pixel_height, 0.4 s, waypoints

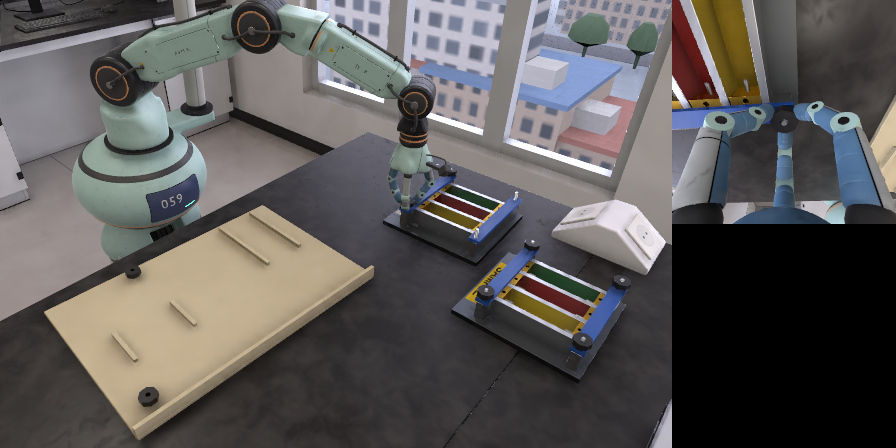R 167 653 1014, 0 100 0, -97 0 -26, 25, tips 0 -21 146, 18 10 146, -17 11 146. Base. Camera 733, 0 58 82, 100 0 0

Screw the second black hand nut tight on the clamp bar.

R407199080500532500506t500497500i503502500m497502500 B500500500
